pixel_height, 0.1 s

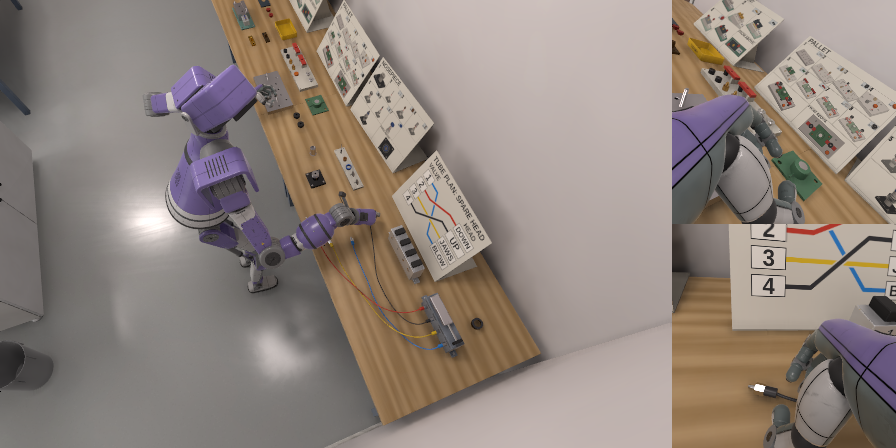R 153 1471 792, 3 90 44, 100 0 -6, 16, tips 17 25 106, 17 69 107, 6 43 74, -10 40 66. L -242 1368 1328, 90 44 -9, -10 2 -99, 16, tips 17 -25 106, 17 -69 108, 6 -43 74, -10 -40 66. Base. Camera 1514, 2 89 45, 100 -2 0

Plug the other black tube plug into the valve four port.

R367214028499497499501t500500500i500500500m500500500r500501500 L276098146500500500501t500501500i501500500m500500499r500500500 B500500500
